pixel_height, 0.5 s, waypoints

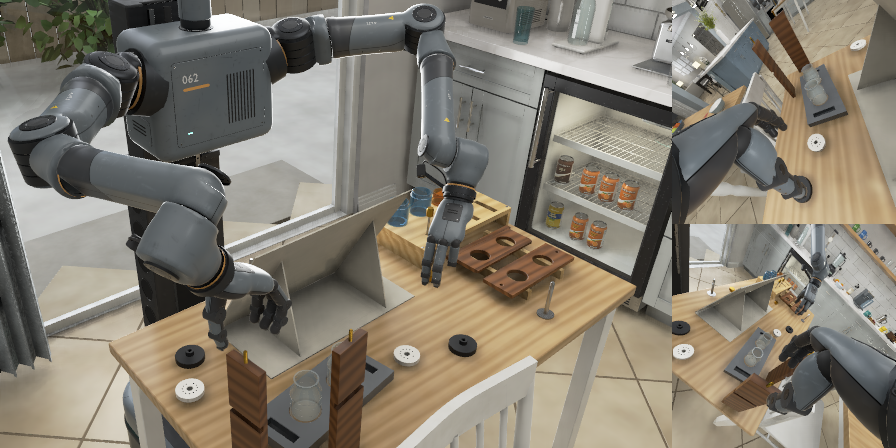R -113 610 738, 0 100 0, 66 0 75, 52, tips 17 13 123, 27 81 125, 6 81 124, -16 81 121. L 226 748 1114, 0 100 -1, 34 1 94, 84, tips 16 4 124, 28 -96 125, 6 -97 124, -13 -40 66. Base. Camera 937, 2 51 86, 100 -3 0

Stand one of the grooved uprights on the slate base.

R242367251500501500501t500500500i500500500m500500500r500500500 L474229208501455501500t500500500i500500500m500501500r500500500
